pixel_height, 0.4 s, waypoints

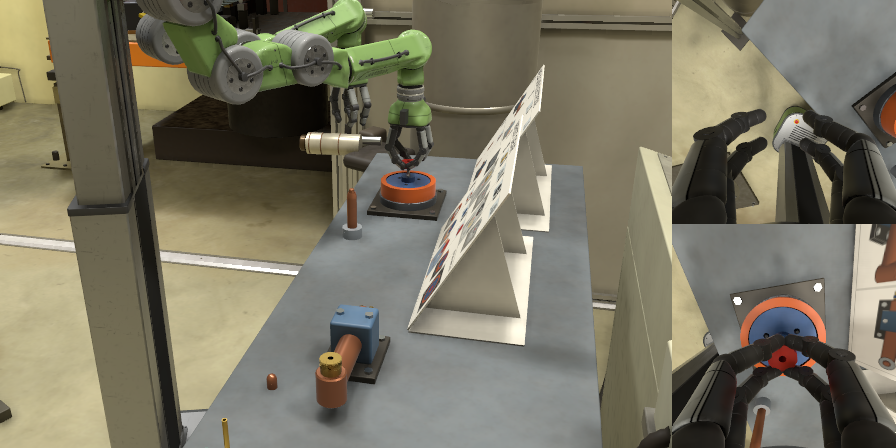R 153 595 1650, 0 100 0, 92 0 -38, 0, tips 19 -6 143, 18 8 144, -18 5 143, -18 -8 144. L 24 559 1888, 0 100 0, 50 0 -87, 40, tips 18 28 147, 18 -28 146, -18 -28 146, -18 27 146. Base. Camera 699, -1 41 91, 100 2 0

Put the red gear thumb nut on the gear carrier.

R408166094t499503498i500491496m500493497r500510496 L350118140500500500501t500501500i500499500m500500500r500500500 B500500500
